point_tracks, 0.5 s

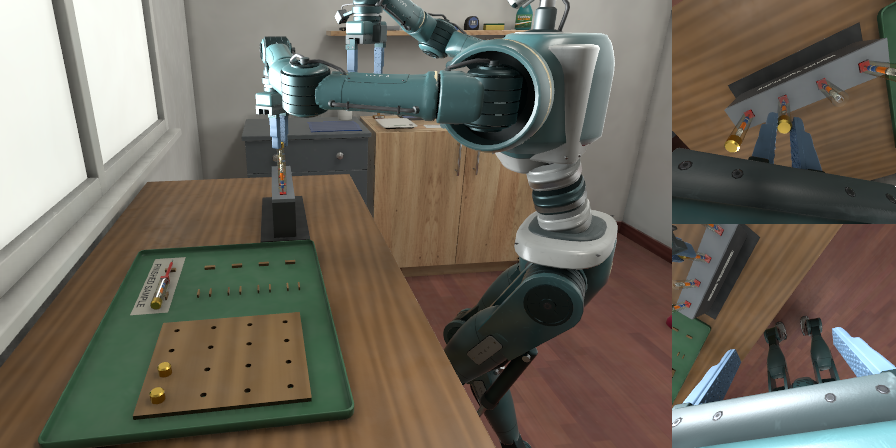R 72 -353 1163, 0 93 38, 55 -32 77, 110. L -135 -197 1178, 0 93 38, -50 33 -80, 17. Base. Camera 442, 0 -93 -38
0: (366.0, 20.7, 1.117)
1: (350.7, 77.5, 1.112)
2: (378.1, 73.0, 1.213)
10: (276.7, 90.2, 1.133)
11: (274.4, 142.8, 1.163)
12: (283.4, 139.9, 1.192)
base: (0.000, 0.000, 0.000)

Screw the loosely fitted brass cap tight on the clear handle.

10: (276.7, 90.3, 1.133)
11: (272.9, 141.7, 1.174)
12: (285.1, 141.0, 1.182)
